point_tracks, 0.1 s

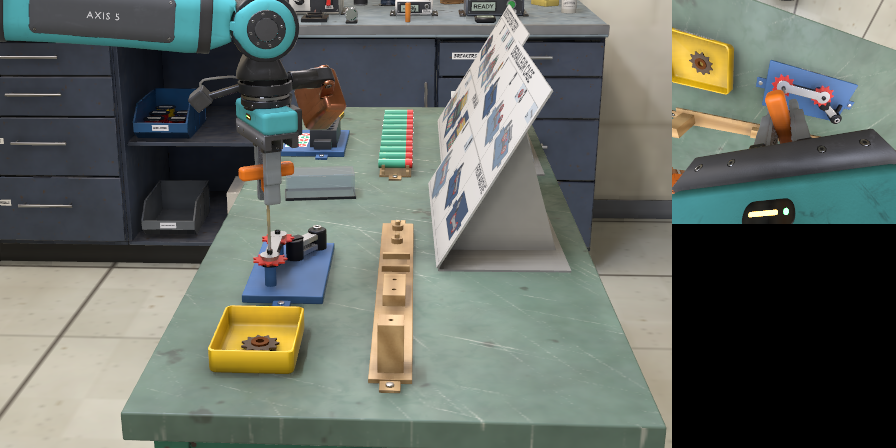R -90 -42 1381, 1 94 33, -41 -30 86, 16. Camera 556, -1 -94 -33
0: (264.7, 103.6, 1.342)
1: (272.6, 195.6, 1.366)
2: (263.1, 188.2, 1.397)

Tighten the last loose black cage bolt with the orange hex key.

0: (264.8, 103.7, 1.342)
1: (266.5, 194.4, 1.371)
2: (269.8, 190.0, 1.390)
